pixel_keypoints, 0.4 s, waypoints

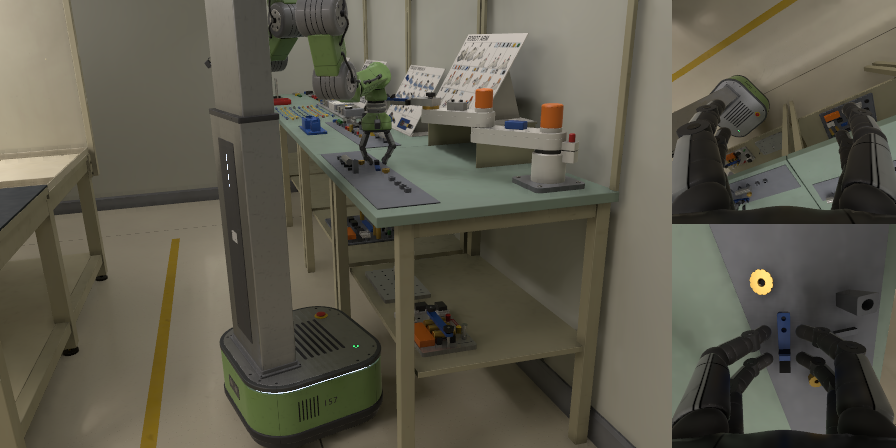R 131 -205 1876, 4 95 30, -100 4 2, 26, tips 19 -21 146, 18 21 146, -18 22 147, -18 -22 147. L -382 -462 2171, 5 95 30, 27 -30 91, 126, tips 18 74 147, 18 -74 147, -18 -74 147, -18 74 147. Base. Camera 1196, -4 -95 -30

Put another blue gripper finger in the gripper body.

R539350502548406502531407502t500499500i500500500m500500500r500500499 L392260500404308500387314500 B500500500
